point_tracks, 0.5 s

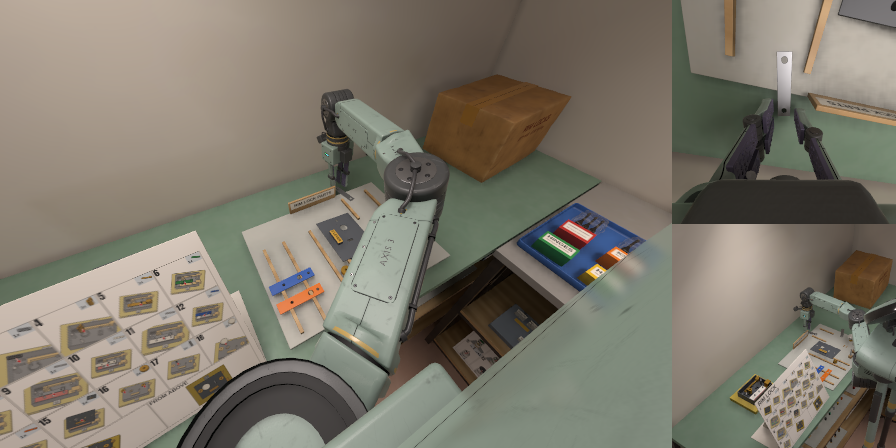R 5 -140 803, 0 67 74, -75 50 -45, 27. Base. Head -30 48. Camera 543, 0 -67 -74
0: (336.7, 148.4, 0.714)
1: (341.7, 177.9, 0.814)
2: (331.2, 183.8, 0.793)
base: (0.000, 0.000, 0.000)
head: (-0.524, 0.836)

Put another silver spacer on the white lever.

0: (336.7, 150.4, 0.718)
1: (341.6, 179.5, 0.817)
2: (331.2, 185.4, 0.797)
